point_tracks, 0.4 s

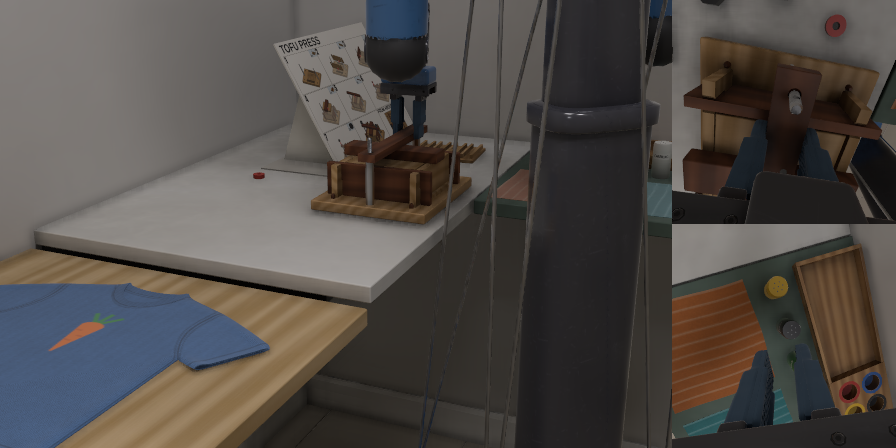R 481 -327 1805, -1 82 58, 53 -49 70, 22. L 138 -177 1756, 2 95 32, 90 12 -42, 31. Base. Camera 506, -1 -95 -32
0: (591.0, -2.7, 1.736)
1: (576.8, 59.9, 1.791)
2: (584.2, 52.1, 1.820)
10: (407.6, 67.0, 1.717)
11: (419.8, 131.1, 1.746)
12: (394.8, 128.9, 1.767)
base: (0.000, 0.000, 0.000)

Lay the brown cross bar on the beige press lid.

10: (407.6, 66.6, 1.717)
11: (424.5, 131.1, 1.741)
12: (390.2, 128.1, 1.771)
